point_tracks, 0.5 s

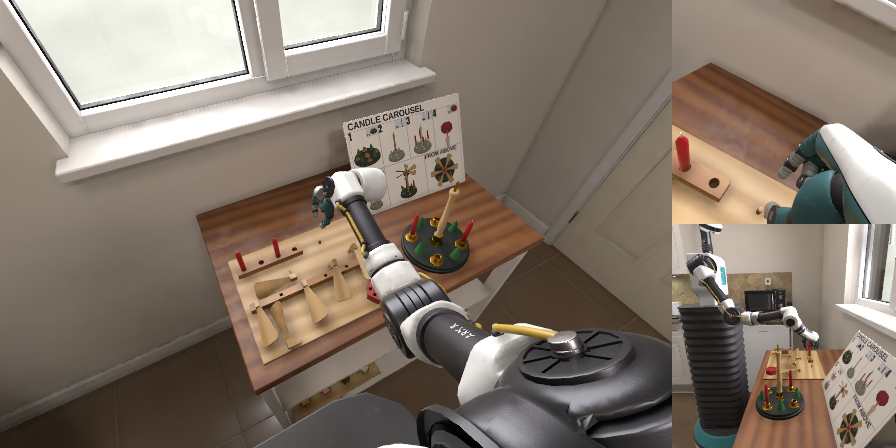R -46 -14 886, -25 71 66, -49 -68 55, 15, tips 15 26 124, 15 67 126, 7 43 74, -10 40 66, -22 39 59. Base. Head -28 49. Camera 1560, 0 -66 -75
0: (328.6, 183.0, 0.807)
1: (321.3, 222.1, 0.876)
2: (315.4, 213.6, 0.895)
3: (0.015, 0.026, 0.124)
4: (0.015, 0.067, 0.126)
5: (0.007, 0.043, 0.074)
6: (-0.010, 0.040, 0.066)
7: (-0.022, 0.039, 0.059)
base: (0.000, 0.000, 0.000)
head: (-0.486, 0.850)

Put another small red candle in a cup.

0: (280.3, 192.7, 0.778)
1: (279.9, 234.1, 0.843)
2: (272.4, 226.6, 0.860)
5: (0.006, 0.043, 0.073)
6: (-0.010, 0.041, 0.066)
